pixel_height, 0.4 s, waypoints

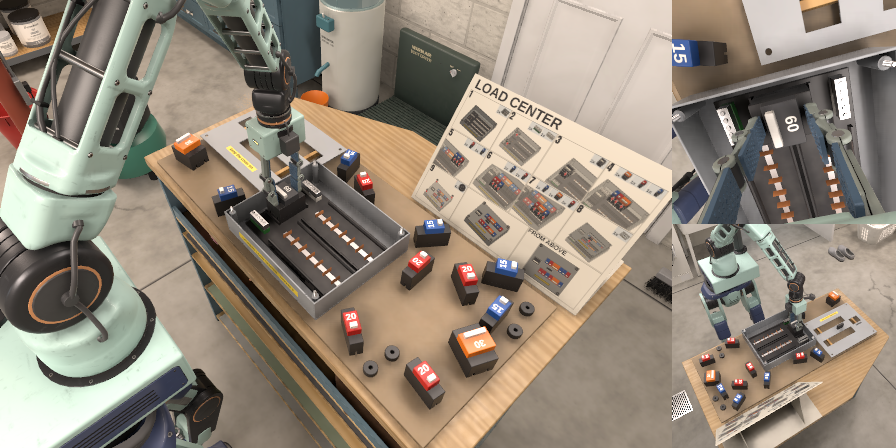R -118 687 700, 0 100 0, 75 0 66, 49. Base. Camera 774, -1 75 66, 100 1 0

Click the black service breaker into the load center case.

R281180111499501500505 B500500500
